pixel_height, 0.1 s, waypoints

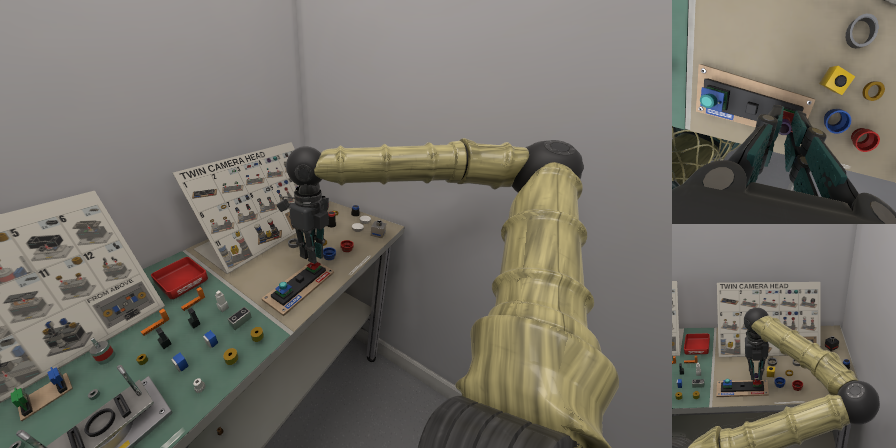R -65 411 547, 0 100 0, 61 0 79, 15. Base. Head -41 31. Camera 491, 0 51 86, 100 0 0

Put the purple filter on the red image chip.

R312253074501500499494 B500500500 E500500
